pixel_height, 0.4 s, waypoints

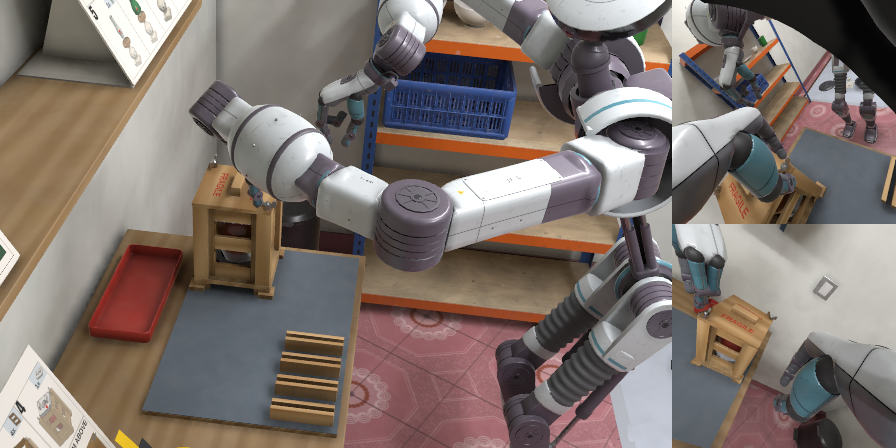R 71 957 1762, 0 100 0, -98 0 20, 6, tips 22 39 153, 24 77 155, 9 54 93. L -73 968 1526, 0 100 0, -62 0 -78, 16, tips 22 -33 153, 23 -84 154, 9 -55 85. Base. Camera 1259, 4 56 83, 100 -7 0

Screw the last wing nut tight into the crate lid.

R336137302500500500501t500500500m500500499 L265196298500465501522t499515500i498485500m500501508 B500500500
